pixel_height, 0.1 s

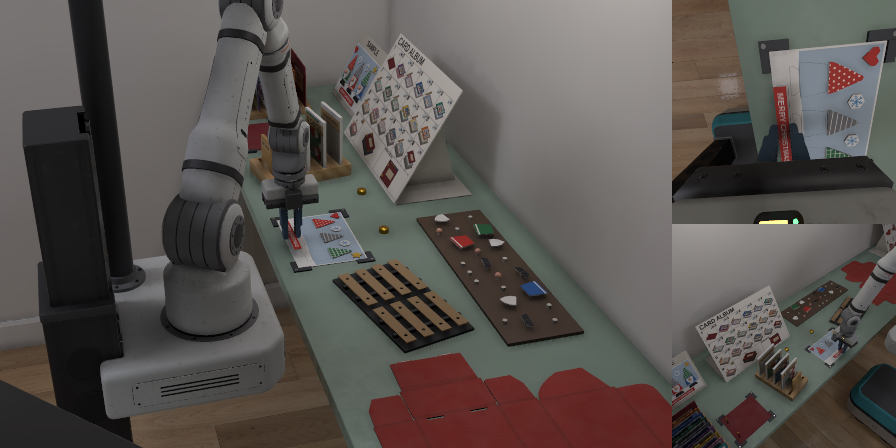R -93 1006 1780, 1 100 1, 96 -1 27, 15. Base. Camera 1035, 0 48 87, 100 0 0

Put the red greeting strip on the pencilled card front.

R290231027500500501498
